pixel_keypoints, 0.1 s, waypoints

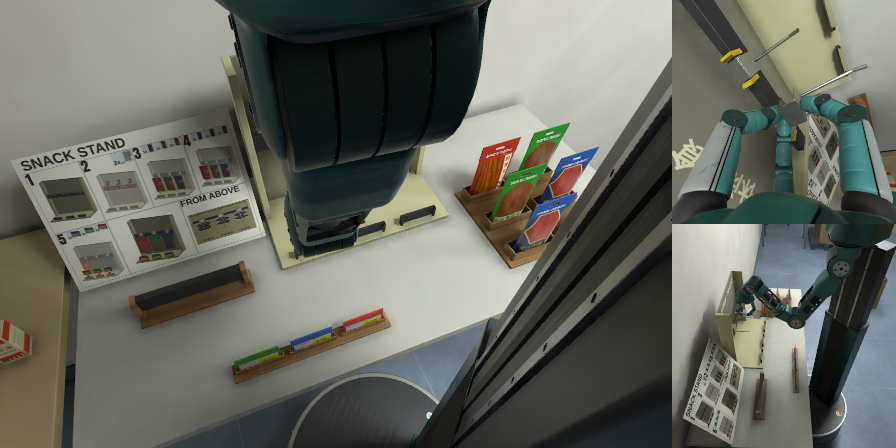R -37 -209 761, -2 45 89, -65 68 -35, 13, tips 0 -8 150, 26 15 152, -6 3 150. Base. Camera 765, -3 -62 -79

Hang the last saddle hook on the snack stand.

R520233528518306520512315526t500504498i488493496m509495494 B500500500
